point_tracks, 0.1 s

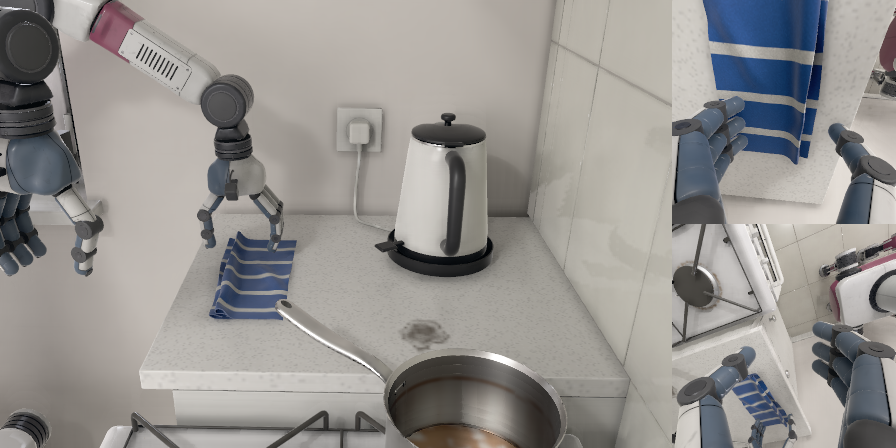R -320 37 721, 0 91 41, -96 -12 27, 60, tips 0 -40 145, 23 38 147, 0 38 147, -23 38 147. L -155 23 1077, 5 91 41, -100 3 4, 90, tips 0 58 145, 23 -49 147, 0 -49 147, -23 -48 147. Camera 1416, 0 -91 -41
0: (29.9, 154.0, 0.672)
1: (81.1, 260.3, 0.711)
2: (21.9, 250.9, 0.732)
3: (0.000, -0.040, 0.145)
4: (0.023, 0.038, 0.147)
5: (0.000, 0.038, 0.147)
6: (-0.023, 0.038, 0.147)
10: (235.3, 169.5, 1.028)
11: (210.9, 237.8, 1.079)
12: (275.6, 235.7, 1.075)
13: (0.000, 0.058, 0.145)
14: (0.023, -0.049, 0.147)
15: (0.000, -0.049, 0.147)
16: (-0.023, -0.048, 0.147)

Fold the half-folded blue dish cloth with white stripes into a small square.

0: (30.1, 154.1, 0.672)
1: (81.3, 260.4, 0.711)
2: (22.0, 251.0, 0.732)
3: (0.000, -0.039, 0.145)
4: (0.023, 0.038, 0.146)
6: (-0.023, 0.038, 0.146)
10: (236.4, 173.1, 1.031)
11: (217.3, 240.9, 1.082)
12: (271.4, 239.2, 1.078)
13: (0.000, 0.049, 0.145)
14: (0.023, -0.038, 0.147)
15: (0.000, -0.038, 0.147)
16: (-0.023, -0.036, 0.147)
